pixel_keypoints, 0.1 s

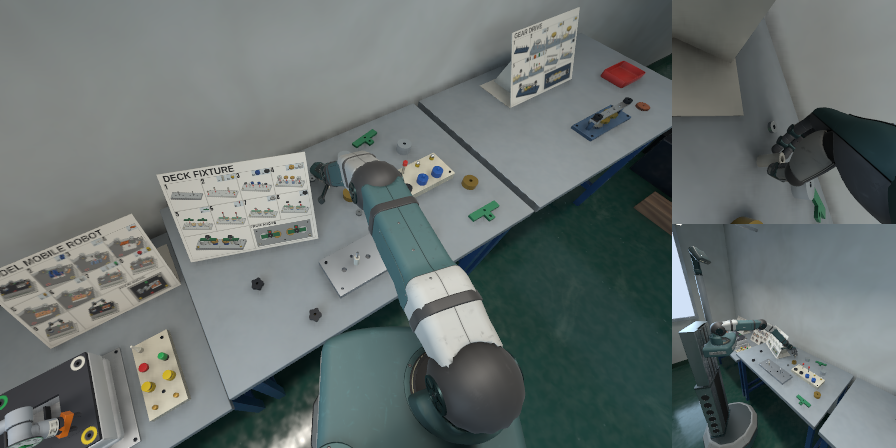R -36 -159 1165, 27 23 94, -70 -62 35, 14, tips 15 30 125, 24 58 126, 6 61 126. Base. Head 2 58. Camera 947, 0 -53 -85

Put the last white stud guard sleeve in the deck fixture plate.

R484414472497436476493431472t501513496i499497497m500494497 E500499
